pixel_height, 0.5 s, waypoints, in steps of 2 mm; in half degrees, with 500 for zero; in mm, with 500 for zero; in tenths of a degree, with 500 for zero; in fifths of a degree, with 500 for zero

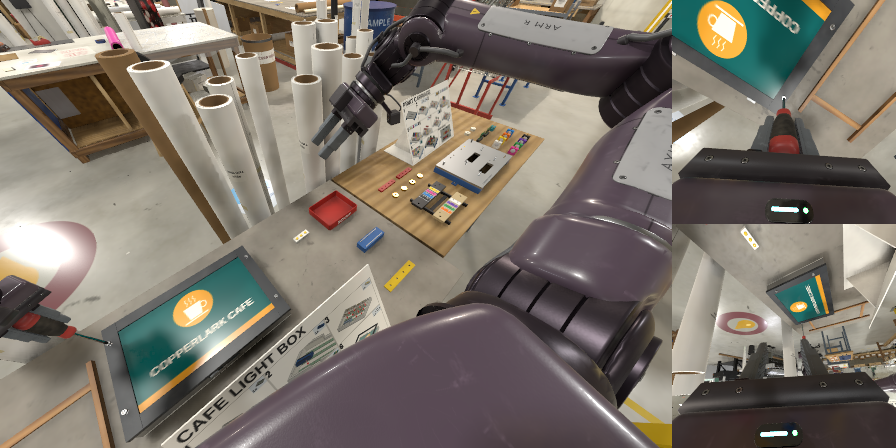R -31 268 440, -67 71 -23, 32 0 -95, 47. L -578 487 126, 0 100 0, -33 1 -95, 29. Base. Head -32 50. Camera 1577, 0 77 64, 100 0 0

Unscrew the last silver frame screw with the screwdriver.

R320145655500500500500 L047326549500520500471 B500500500
